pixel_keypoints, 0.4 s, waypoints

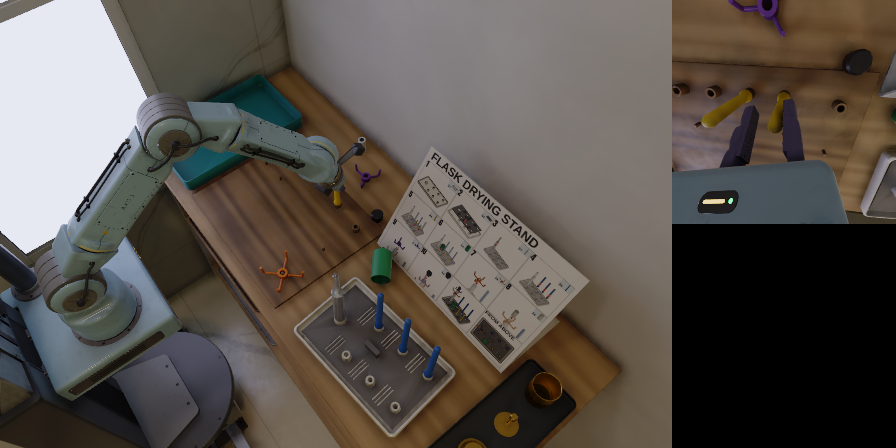R 9 -93 1308, 27 24 93, 78 51 -36, 30. Base. Camera 1145, -5 -54 -84

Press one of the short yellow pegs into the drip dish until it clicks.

R489419501495437501510451501 B500500500
